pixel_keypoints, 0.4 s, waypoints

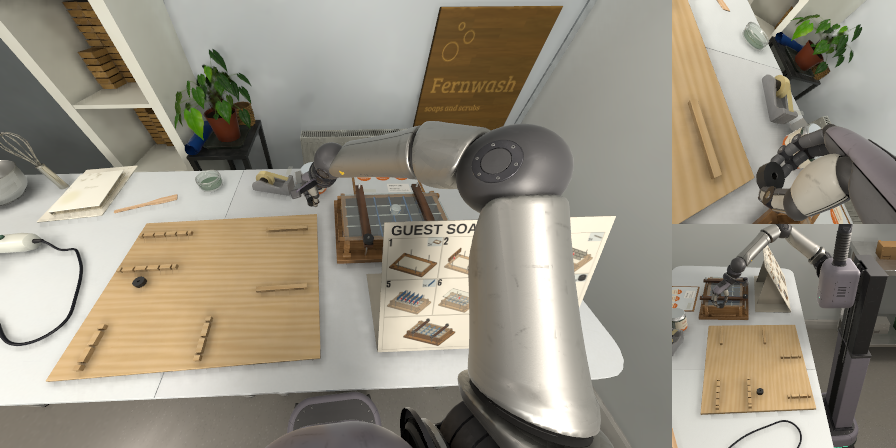R -66 -68 628, 0 66 75, -48 -66 58, 19, tips 12 23 104, 20 56 105, 5 54 105, -9 36 47. Base. Head -6 49. Camera 561, 0 -66 -75

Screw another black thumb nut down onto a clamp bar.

R471407494477467502473459488t500513497i499494498m500494497r500500500 B526475501
